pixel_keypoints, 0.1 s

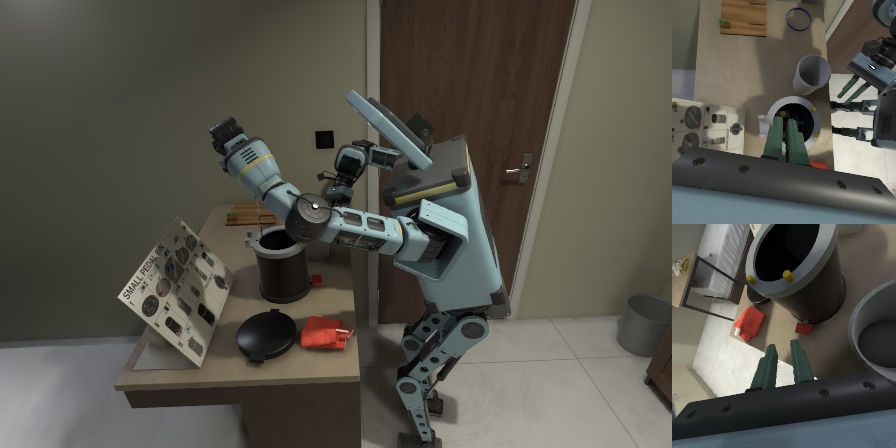R -20 -11 1366, -32 93 -17, -49 -1 87, 20. L -251 -127 1195, 14 50 85, 98 7 -20, 7. Base. Camera 1773, -5 -87 -50

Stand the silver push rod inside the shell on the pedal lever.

R504446500 L400399501417438501412437500 B500500500
